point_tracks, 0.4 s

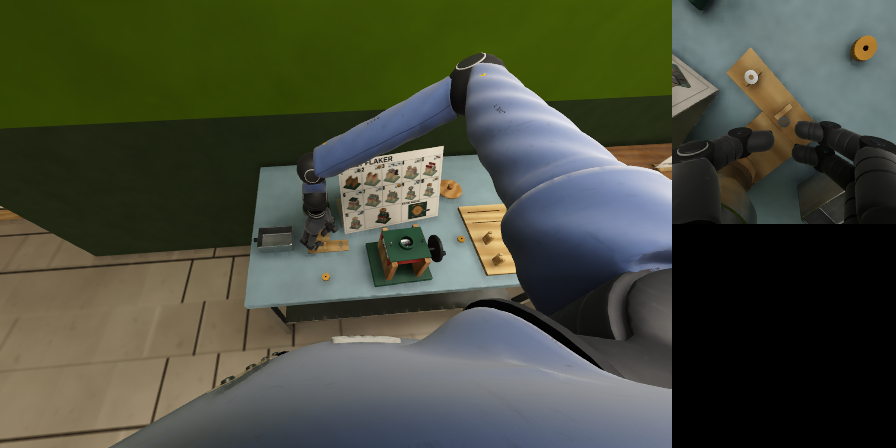R -63 57 982, 0 54 84, -64 65 -41, 21, tips 0 -23 158, 15 21 159, -15 20 160. Base. Camera 891, 0 -54 -84
0: (317.2, 220.9, 0.881)
1: (322.6, 234.1, 0.990)
2: (315.7, 241.0, 0.973)
3: (0.000, -0.023, 0.158)
4: (0.015, 0.021, 0.159)
5: (-0.015, 0.020, 0.160)
base: (0.000, 0.000, 0.000)

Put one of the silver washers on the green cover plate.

0: (317.0, 222.5, 0.892)
1: (322.4, 235.2, 1.002)
2: (315.4, 242.2, 0.985)
3: (0.000, -0.023, 0.159)
4: (0.015, 0.022, 0.160)
5: (-0.015, 0.021, 0.161)
